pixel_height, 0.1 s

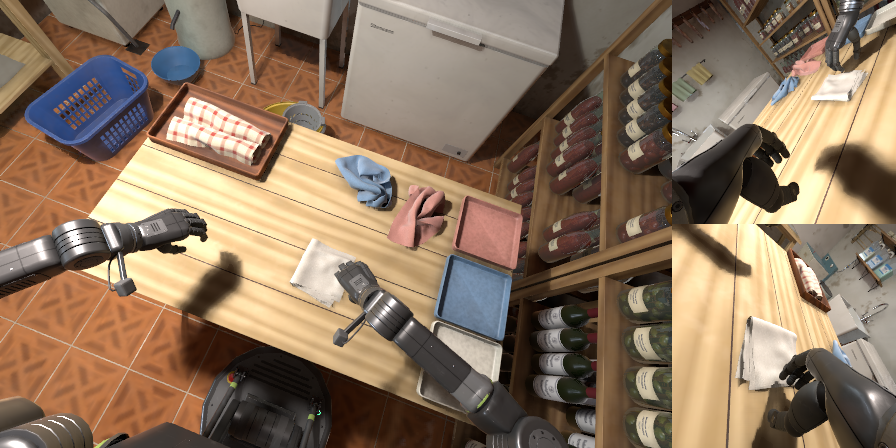R 115 821 161, 12 99 6, -55 2 83, 44, tips 15 17 125, 21 76 125, 4 77 125, -13 76 122, -28 79 109. L -270 746 247, 14 98 11, -81 17 -56, 36, tips 15 -21 124, 21 -72 125, 4 -73 125, -12 -73 121, -27 -75 109. Base. Camera 858, 9 92 38, 100 -9 0

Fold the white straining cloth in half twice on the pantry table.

R348287037501520503501t500500500i500500500m500500500r500500500l500500500 L191242113500500500501t500500500l500500500 B500500500
